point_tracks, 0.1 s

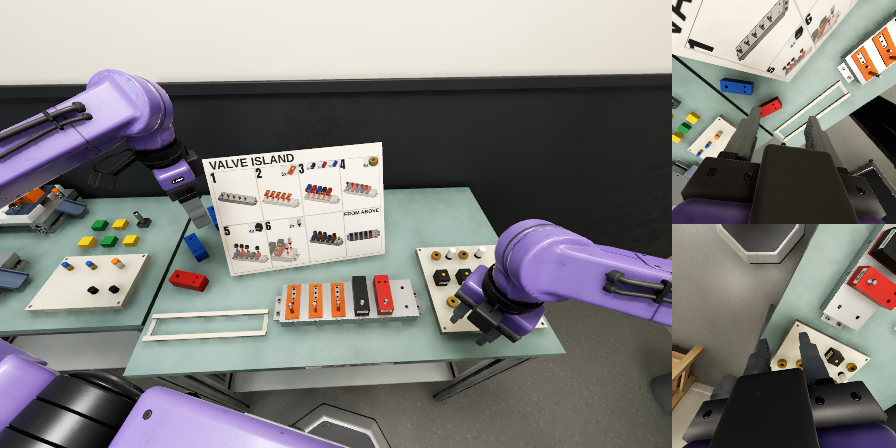R 235 177 449, 0 66 75, -66 -57 50, 39. L -280 -27 513, 1 66 75, 63 58 -52, 59. Base. Head 14 49. Camera 604, 0 -66 -75
0: (503.6, 293.2, 0.359)
1: (485.8, 337.8, 0.435)
2: (454.8, 312.1, 0.464)
10: (164.3, 158.8, 0.423)
11: (201.9, 221.2, 0.493)
12: (188.1, 199.1, 0.534)
base: (0.000, 0.000, 0.000)
head: (0.249, 0.848)

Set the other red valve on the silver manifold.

0: (503.1, 293.1, 0.359)
1: (485.6, 337.7, 0.435)
2: (454.6, 312.0, 0.464)
10: (150.0, 175.1, 0.435)
11: (183.9, 234.9, 0.503)
12: (179.7, 210.4, 0.547)
